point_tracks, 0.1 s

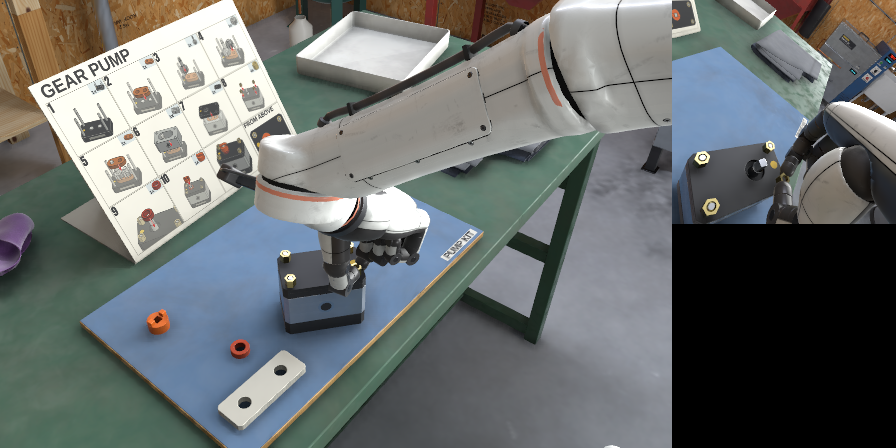R 31 69 863, 1 75 66, 57 -55 61, 0, tips 24 51 153, 26 80 156, 9 64 90, -14 60 80, -31 59 72. Base. Camera 708, 0 -77 -64
0: (360.0, 205.7, 0.784)
1: (354.4, 279.5, 0.857)
2: (362.7, 270.6, 0.870)
3: (0.024, 0.051, 0.153)
4: (0.026, 0.080, 0.156)
5: (0.009, 0.064, 0.090)
6: (-0.014, 0.060, 0.080)
7: (-0.031, 0.059, 0.072)
base: (0.000, 0.000, 0.000)

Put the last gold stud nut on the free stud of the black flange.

0: (358.8, 206.5, 0.785)
1: (354.0, 280.3, 0.858)
2: (362.3, 271.3, 0.870)
3: (0.025, 0.053, 0.153)
4: (0.027, 0.079, 0.155)
6: (-0.014, 0.061, 0.079)
